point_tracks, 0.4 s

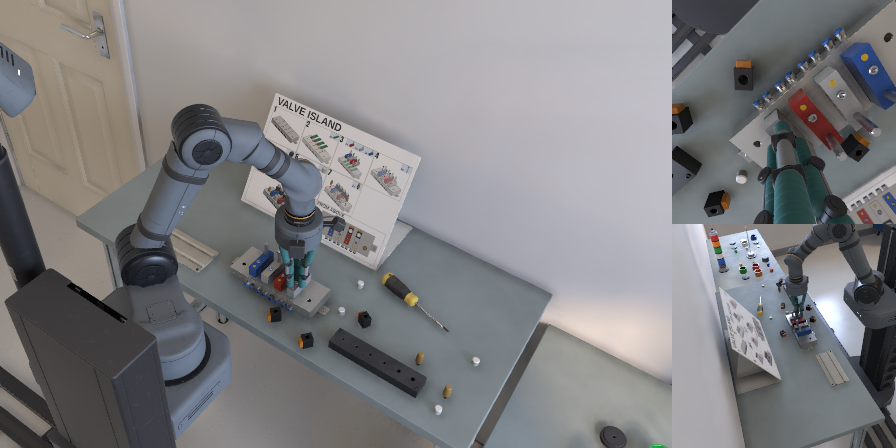R -89 126 1523, -7 72 70, -85 -41 33, 15. Base. Camera 2087, 7 -72 -69
0: (297.1, 241.6, 1.439)
1: (301.9, 281.9, 1.517)
2: (289.1, 275.2, 1.529)
base: (0.000, 0.000, 0.000)

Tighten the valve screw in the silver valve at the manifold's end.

0: (297.2, 241.8, 1.440)
1: (302.8, 277.0, 1.528)
2: (288.1, 280.3, 1.518)
